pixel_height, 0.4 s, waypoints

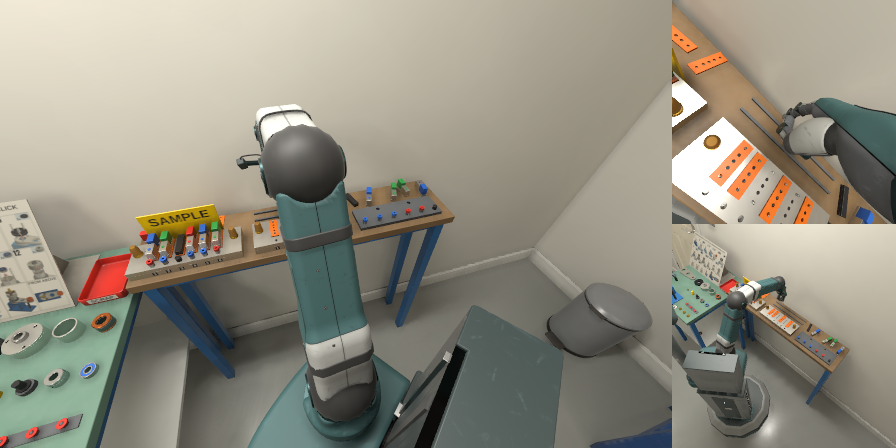R -180 495 620, 11 95 -30, -32 32 89, 0, tips 33 78 94, 29 110 121, 5 40 64. Base. Head -53 44. Camera 600, 0 69 72, 100 0 0

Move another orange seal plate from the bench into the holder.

R229202113477473489500t501500500i500501500m500500500 B500500500
